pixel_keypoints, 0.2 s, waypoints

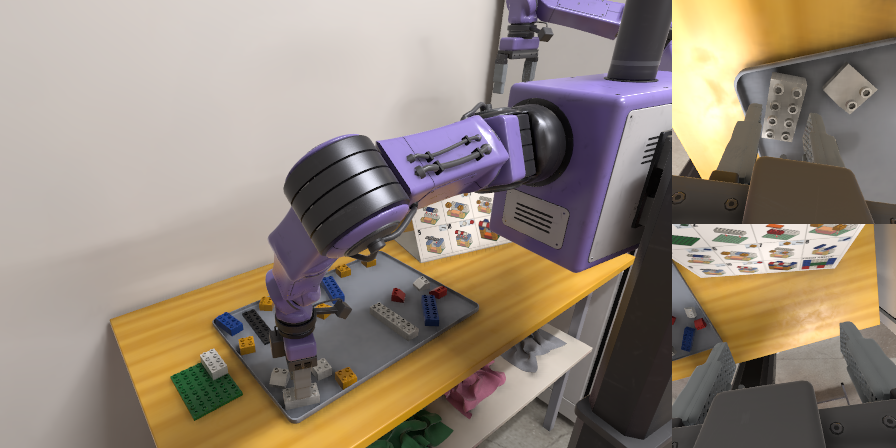R 473 -366 1143, 2 90 43, 88 -22 42, 94. L -65 287 778, 2 90 43, -26 -41 87, 39. Base. Camera 640, -2 -90 -43

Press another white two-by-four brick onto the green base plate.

R682222500659298500689292500 L460655500461717500467752500
